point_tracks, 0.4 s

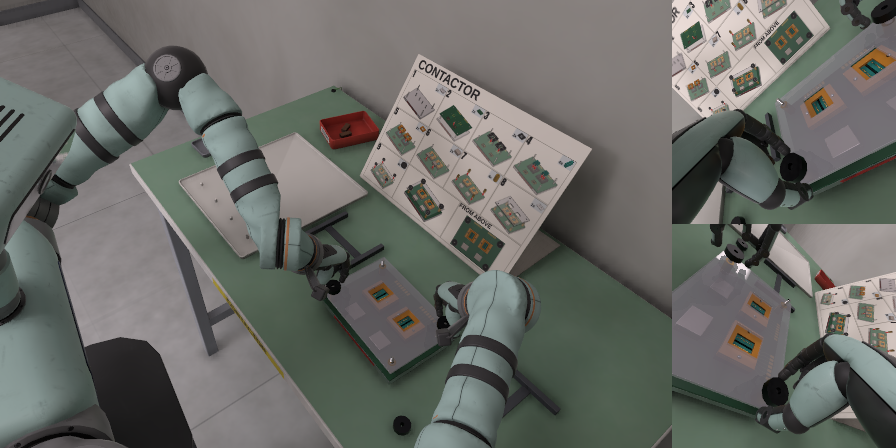R 182 165 866, 0 71 70, -25 -68 69, 22, tips 13 15 105, 12 63 105, 6 36 62. L -6 109 924, 1 72 70, -66 52 -54, 23, tips 13 -15 105, 13 -64 106, 5 -37 62. Base. Camera 1647, 0 -71 -70
0: (456.0, 275.8, 0.782)
1: (449.5, 332.4, 0.852)
2: (439.7, 312.1, 0.880)
3: (0.013, 0.015, 0.105)
4: (0.012, 0.063, 0.105)
5: (0.006, 0.036, 0.062)
10: (331.2, 237.4, 0.840)
11: (323.7, 291.8, 0.912)
12: (339.9, 277.5, 0.935)
13: (0.013, -0.015, 0.105)
14: (0.013, -0.064, 0.106)
15: (0.005, -0.037, 0.062)
base: (0.000, 0.000, 0.000)

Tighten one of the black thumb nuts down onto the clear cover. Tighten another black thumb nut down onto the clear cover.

0: (456.1, 275.5, 0.783)
1: (454.7, 330.0, 0.855)
2: (435.3, 313.9, 0.878)
5: (0.006, 0.037, 0.061)
10: (331.8, 237.7, 0.839)
11: (328.6, 294.0, 0.909)
12: (335.3, 275.5, 0.938)
13: (0.013, -0.014, 0.105)
